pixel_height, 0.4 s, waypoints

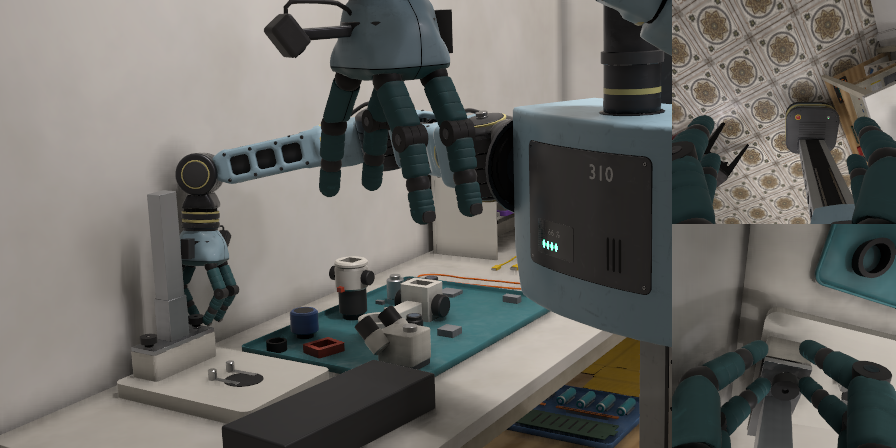R -237 482 1662, -5 99 -13, 94 1 -35, 25, tips 18 -21 131, 19 20 131, -19 20 131, -19 -20 131. L 35 137 771, 0 100 0, -47 0 88, 112, tips 19 66 131, 19 -66 131, -19 -66 131, -19 66 131. Base. Camera 567, -1 20 98, 100 5 0

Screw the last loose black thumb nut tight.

R203313085500548500488t500506499i500494499m500493499r500507499 L394187430 B500500500
